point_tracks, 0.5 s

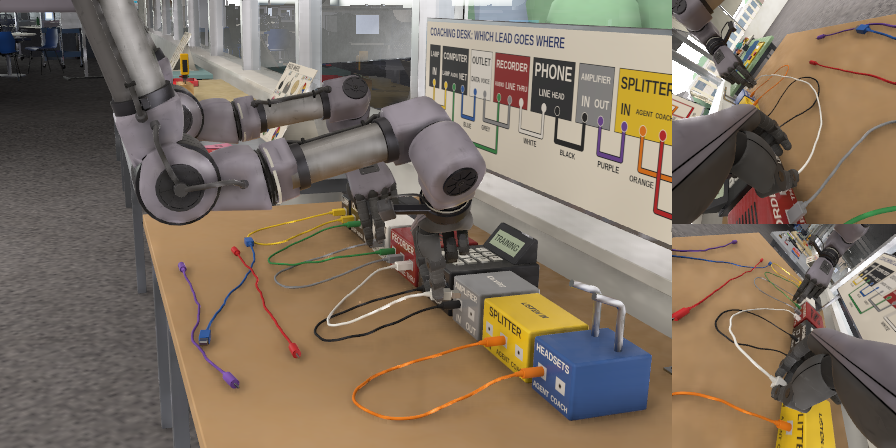R 138 88 1146, 15 95 27, -9 -26 96, 10, tips 16 35 124, 22 60 125, 5 59 125, -12 43 56, -28 40 51. L 61 17 1464, 19 94 28, -17 -25 95, 29, tips 15 -25 124, 22 -69 126, 5 -69 125, -11 -40 66, -27 -38 59. Base. Camera 1291, 0 -97 -26
0: (425.0, 203.0, 1.114)
1: (437.7, 290.5, 1.132)
2: (433.2, 283.3, 1.161)
3: (0.016, 0.035, 0.124)
4: (0.022, 0.060, 0.125)
5: (0.005, 0.059, 0.125)
6: (-0.012, 0.043, 0.056)
7: (-0.028, 0.040, 0.051)
10: (357.2, 167.1, 1.430)
11: (367.1, 229.2, 1.487)
12: (372.8, 236.5, 1.441)
13: (0.015, -0.025, 0.124)
14: (0.022, -0.069, 0.126)
15: (0.005, -0.069, 0.125)
16: (-0.011, -0.040, 0.066)
17: (-0.027, -0.038, 0.059)
base: (0.000, 0.000, 0.000)

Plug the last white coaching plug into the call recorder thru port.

0: (425.0, 202.7, 1.114)
1: (437.2, 288.9, 1.137)
2: (434.1, 284.1, 1.156)
3: (0.021, 0.067, 0.109)
4: (0.021, 0.042, 0.117)
5: (0.005, 0.044, 0.117)
7: (-0.027, 0.039, 0.051)
10: (357.5, 167.2, 1.430)
11: (367.3, 229.3, 1.487)
12: (373.0, 236.6, 1.441)
16: (-0.011, -0.040, 0.067)
17: (-0.027, -0.038, 0.058)
base: (0.000, 0.024, 0.043)
